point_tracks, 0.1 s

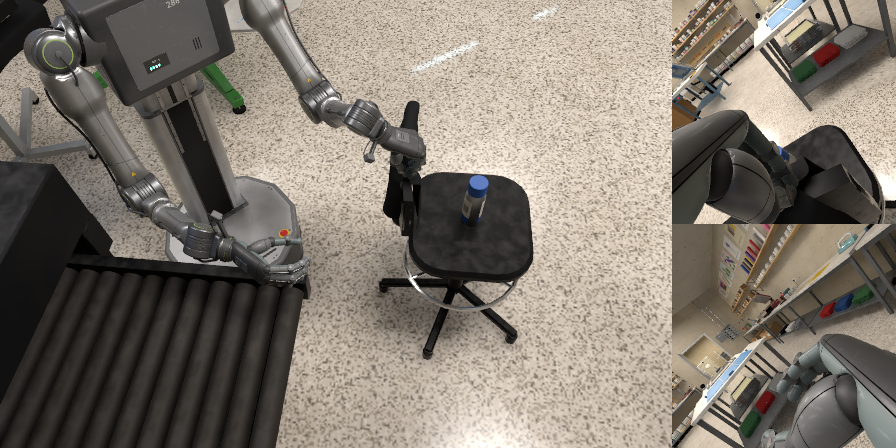R -88 68 1296, 93 -22 29, 35 76 -55, 44, tips 18 25 148, 25 87 149, 5 87 149, -15 88 145, -33 90 130. L 204 -144 1506, 12 52 85, -99 6 10, 0, tips 17 -50 146, 24 -60 148, 5 -58 147, -15 -64 143, -33 -60 130. Camera 2145, -7 -57 -82
0: (250.3, 263.1, 1.261)
1: (294.7, 240.9, 1.313)
2: (302.9, 261.8, 1.278)
3: (0.018, 0.025, 0.148)
4: (0.025, 0.087, 0.149)
5: (0.005, 0.087, 0.149)
6: (-0.015, 0.088, 0.145)
7: (-0.033, 0.090, 0.130)
10: (407.3, 144.4, 1.404)
11: (403.8, 172.0, 1.507)
12: (411.0, 171.6, 1.504)
13: (0.017, -0.050, 0.146)
14: (0.024, -0.060, 0.148)
15: (0.005, -0.058, 0.147)
16: (-0.015, -0.064, 0.143)
17: (-0.033, -0.060, 0.130)

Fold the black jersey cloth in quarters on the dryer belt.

0: (250.5, 263.2, 1.261)
1: (294.9, 241.0, 1.314)
2: (303.2, 261.9, 1.278)
5: (0.005, 0.086, 0.149)
7: (-0.032, 0.090, 0.130)
10: (407.6, 144.8, 1.406)
11: (404.0, 172.3, 1.509)
12: (411.2, 171.8, 1.507)
13: (0.020, -0.062, 0.141)
14: (0.024, -0.052, 0.145)
15: (0.005, -0.057, 0.147)
